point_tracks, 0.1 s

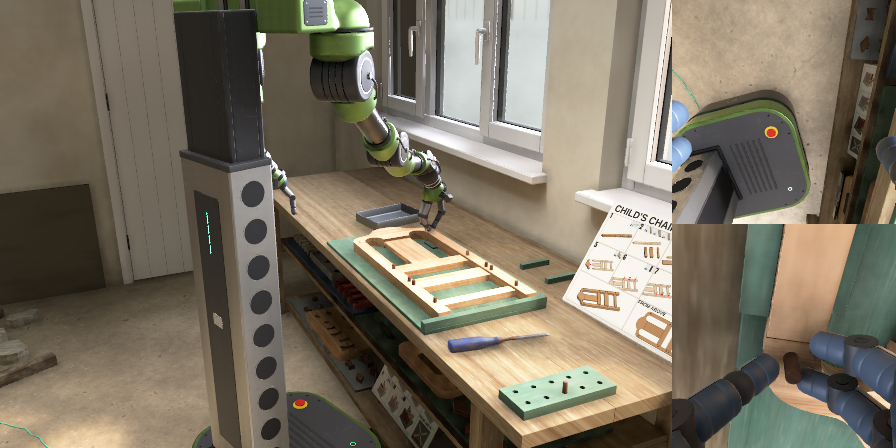R 330 3 2200, -3 95 31, -80 16 -57, 13, tips 0 -12 145, 12 24 147, -12 14 146. L -208 -38 2184, 3 95 32, 95 -13 29, 111, tips 0 65 146, 12 -63 147, -12 -63 147. Base. Camera 774, -3 -95 -32
0: (433.5, 190.2, 2.163)
1: (434.1, 223.0, 2.210)
2: (427.2, 224.5, 2.191)
3: (0.000, -0.012, 0.145)
4: (0.012, 0.024, 0.147)
5: (-0.012, 0.014, 0.146)
10: (272.4, 177.9, 2.146)
11: (292.9, 209.6, 2.203)
12: (255.6, 214.2, 2.166)
13: (0.000, 0.065, 0.146)
14: (0.012, -0.063, 0.147)
15: (-0.012, -0.063, 0.147)
base: (0.000, 0.000, 0.000)

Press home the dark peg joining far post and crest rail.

0: (433.5, 187.8, 2.159)
1: (435.3, 220.4, 2.210)
2: (425.8, 222.5, 2.183)
3: (0.000, -0.020, 0.145)
4: (0.012, 0.025, 0.147)
5: (-0.012, 0.020, 0.146)
10: (272.4, 177.9, 2.146)
11: (292.9, 209.6, 2.203)
12: (255.6, 214.2, 2.165)
base: (0.000, 0.000, 0.001)
